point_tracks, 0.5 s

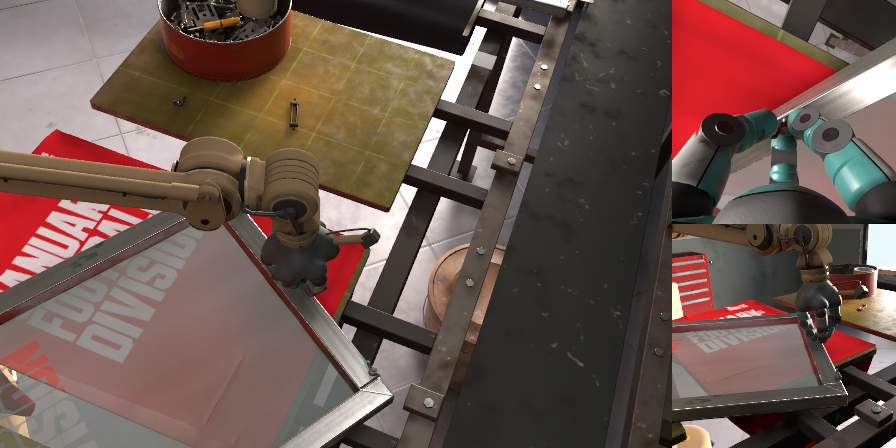R -47 79 1105, 4 58 81, -46 73 -50, 12, tips 0 -17 118, 13 8 121, -14 8 122. Camera 1001, 6 -58 -81
0: (296.6, 230.1, 1.007)
1: (308.7, 268.3, 1.113)
2: (298.5, 284.7, 1.097)
3: (0.000, -0.017, 0.118)
4: (0.013, 0.008, 0.121)
5: (-0.014, 0.008, 0.122)

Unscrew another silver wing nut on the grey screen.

0: (296.5, 229.4, 1.007)
1: (300.5, 270.7, 1.110)
2: (307.2, 280.4, 1.099)
3: (0.000, -0.012, 0.115)
4: (0.006, 0.004, 0.117)
5: (-0.003, 0.001, 0.114)
